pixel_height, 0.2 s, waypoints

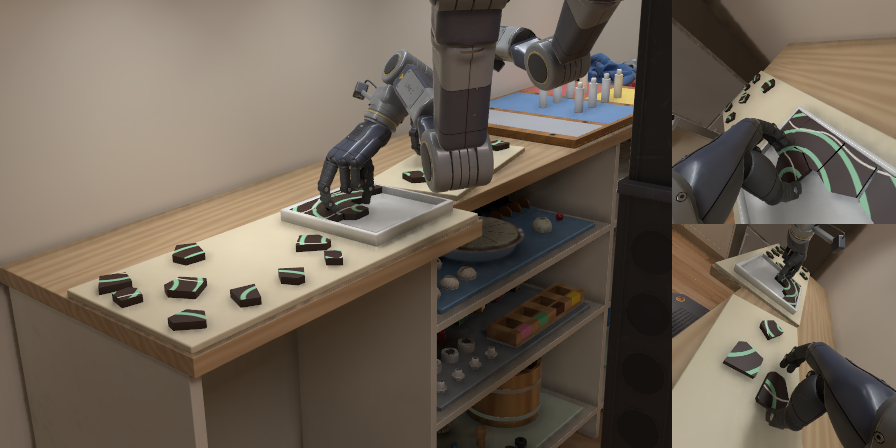R 192 485 1821, -1 100 -1, -74 -2 -68, 64, tips 15 8 124, 23 86 126, 6 87 126, -10 40 66, -22 39 59. L 5 485 1475, -2 100 -1, 84 2 55, 55, tips 15 -12 125, 24 -82 126, 7 -82 125, -10 -40 66, -21 -39 59. Base. Camera 532, -1 34 94, 100 4 0

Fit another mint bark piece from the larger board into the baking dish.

R435145047500500500501t500500500i500500500m500500500r500500500l500500500 L347194056500500500499t500500500i500500500m500500500r500500500l500500500 B500500500
